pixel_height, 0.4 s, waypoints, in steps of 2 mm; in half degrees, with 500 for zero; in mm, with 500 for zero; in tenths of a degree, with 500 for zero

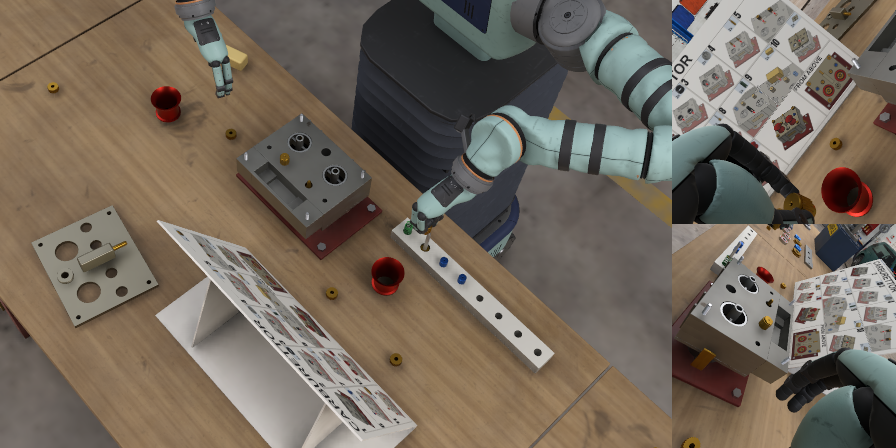R -131 1177 976, 1 100 0, 38 0 -92, 54, tips 13 6 105, 18 73 105, 3 72 105. L 214 1175 691, 0 100 0, 82 0 57, 4, tips 13 -27 105, 13 -50 105, 6 -37 54. Base. Camera 2143, 5 86 50, 100 -6 0

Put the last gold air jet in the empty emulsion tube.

R217074483500500500501t500500500i500500500m500500500 L338179482501514501496t501487496i502513495m500500500 B500500500
